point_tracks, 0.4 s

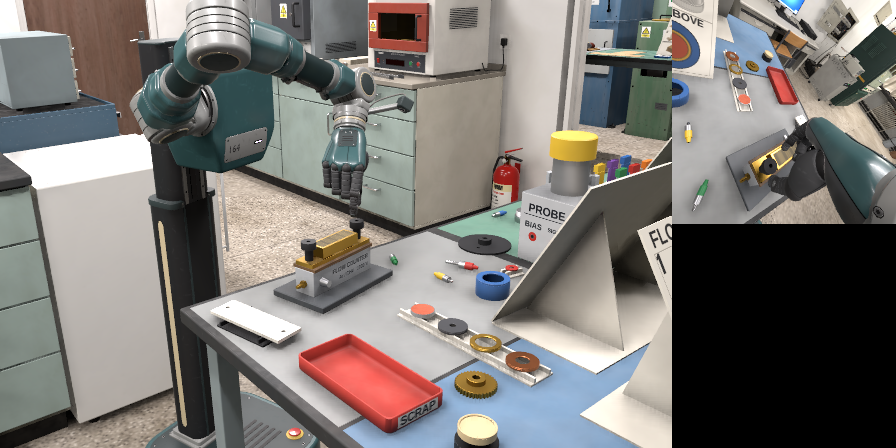R 35 -36 1212, 2 94 34, -14 34 -93, 26, tips 15 19 125, 15 75 126, 6 43 74, -10 40 66, -21 39 59. Base. Camera 524, -2 -94 -34
0: (353.2, 139.2, 1.171)
1: (355.6, 199.4, 1.233)
2: (352.7, 207.2, 1.191)
3: (0.015, 0.019, 0.125)
4: (0.015, 0.075, 0.126)
5: (0.006, 0.043, 0.074)
6: (-0.010, 0.040, 0.066)
7: (-0.021, 0.039, 0.059)
base: (0.000, 0.000, 0.000)

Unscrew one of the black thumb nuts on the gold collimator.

0: (353.3, 141.3, 1.174)
1: (355.7, 201.2, 1.236)
2: (352.9, 209.1, 1.194)
3: (0.016, 0.018, 0.125)
5: (0.006, 0.043, 0.075)
7: (-0.021, 0.039, 0.060)
